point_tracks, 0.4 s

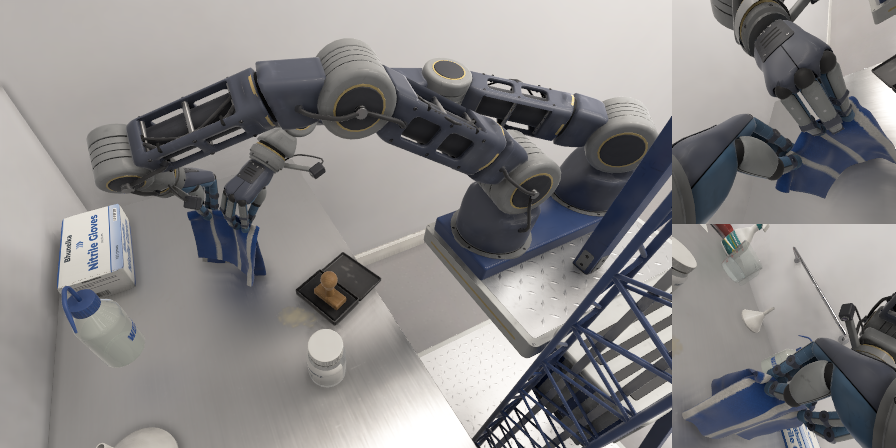R -171 2 681, -29 80 52, -47 36 -81, 0, tips 13 26 105, 21 38 104, 4 41 106, -11 38 102. L -237 -25 704, 3 70 71, -33 68 -65, 0, tips 13 -30 104, 18 -43 106, 3 -42 105, -11 -38 102. Camera 646, -2 -70 -71
0: (252.3, 166.1, 0.618)
1: (244.5, 222.2, 0.689)
2: (237.0, 226.2, 0.673)
3: (0.013, 0.026, 0.105)
4: (0.021, 0.038, 0.104)
5: (0.004, 0.041, 0.106)
6: (-0.011, 0.038, 0.102)
10: (189.6, 157.2, 0.618)
11: (206.0, 213.4, 0.697)
12: (211.9, 206.4, 0.710)
13: (0.013, -0.030, 0.104)
14: (0.018, -0.043, 0.106)
15: (0.003, -0.042, 0.105)
16: (-0.011, -0.038, 0.102)

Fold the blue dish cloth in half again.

0: (257.0, 168.0, 0.633)
1: (249.9, 222.5, 0.706)
2: (242.8, 226.5, 0.690)
3: (0.014, 0.043, 0.099)
4: (0.017, 0.031, 0.101)
5: (0.004, 0.035, 0.103)
10: (196.6, 158.4, 0.633)
11: (211.9, 213.2, 0.713)
12: (217.6, 206.4, 0.726)
13: (0.014, -0.045, 0.099)
14: (0.017, -0.034, 0.102)
15: (0.003, -0.038, 0.103)
